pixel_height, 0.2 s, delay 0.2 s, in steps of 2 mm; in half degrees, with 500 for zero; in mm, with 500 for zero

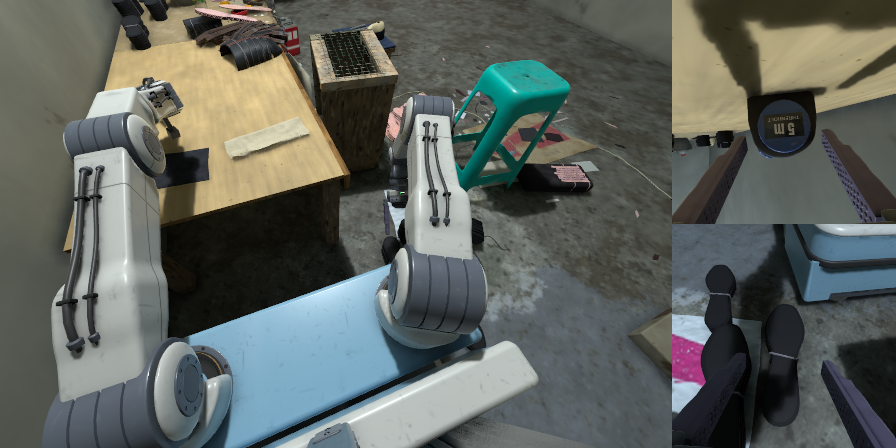R 220 711 428, 7 69 -72, -100 0 -10, 80. L -581 425 684, -73 41 55, -60 0 -80, 79. Camera 899, 0 84 54, 100 0 0

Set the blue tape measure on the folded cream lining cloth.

R400229094500500500501 L139108230500500500500
